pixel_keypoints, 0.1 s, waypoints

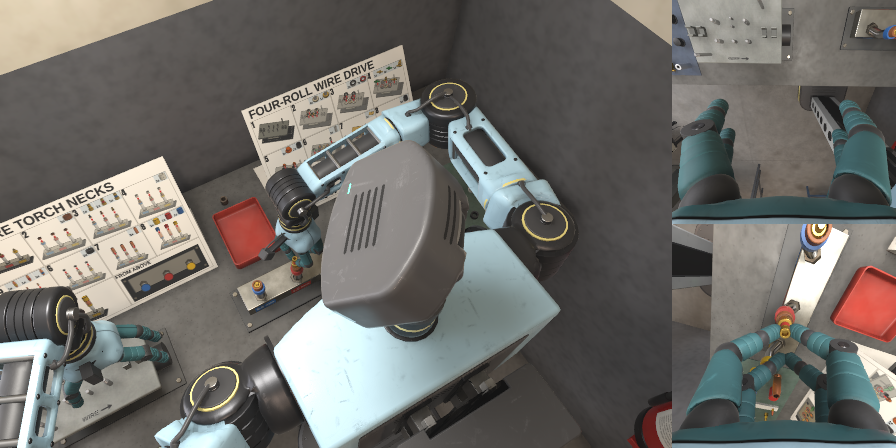R -70 60 1027, 3 50 87, -75 -57 35, 5, tips 18 -9 130, 19 12 130, -19 7 130, -19 -4 130. L -329 216 745, 2 50 86, 87 -43 23, 112, tips 19 66 131, 19 -66 131, -19 -66 131, -19 66 131. Base. Camera 1079, -2 -50 -86

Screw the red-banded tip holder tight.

R462506495469553495466542496t500509496i500485493m500485492r500515491 L244679500323681500238747500 B500500500
